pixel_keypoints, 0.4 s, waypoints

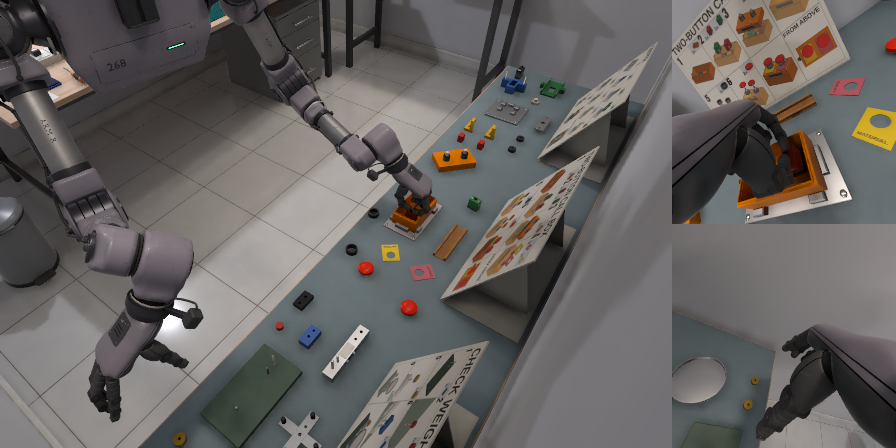R -295 253 706, 8 75 66, -76 48 -45, 96, tips 15 -12 123, 26 105 124, 5 106 125, -16 106 122, -40 102 103. L 210 -32 1225, 5 71 70, -90 -28 34, 0, tips 15 -34 108, 21 -54 110, 5 -44 63, -12 -43 56, -28 -39 51. Base. Camera 1720, -2 -68 -73

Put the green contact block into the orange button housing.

R282673500 L583422492573472494584477491t500506500i501491500m500500506r500503507l500501506
